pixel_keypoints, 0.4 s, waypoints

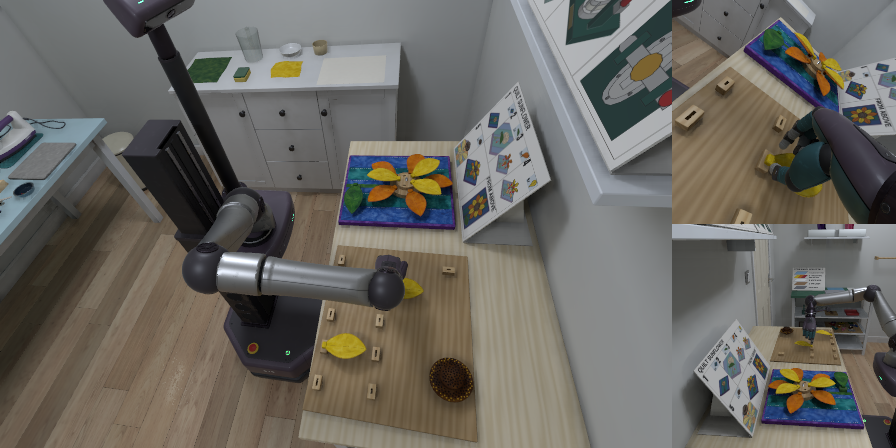R 125 154 910, 12 58 80, 18 -81 56, 12, tips 15 28 125, 15 66 125, 7 43 74, -10 40 66, -21 39 59. Base. Camera 883, -11 -62 -78

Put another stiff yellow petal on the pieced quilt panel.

R546560525546603520547583525t500500500i500499500m500500500r500499500l500500500 B500500500
